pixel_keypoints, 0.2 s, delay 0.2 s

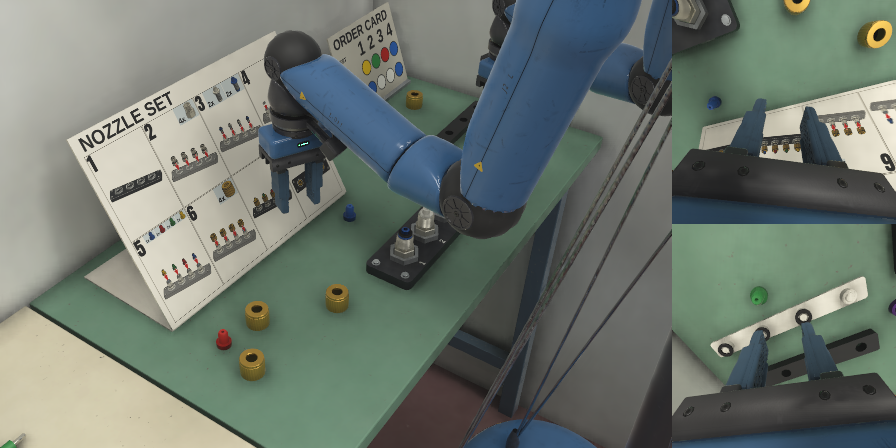R 302 -199 1472, -1 80 61, -75 40 -53, 40. L -57 -39 1166, 0 79 62, -89 28 -36, 40. Base. Camera 812, 1 -79 -62

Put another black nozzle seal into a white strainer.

R674247518675327517655341518 L459355500 B500500500
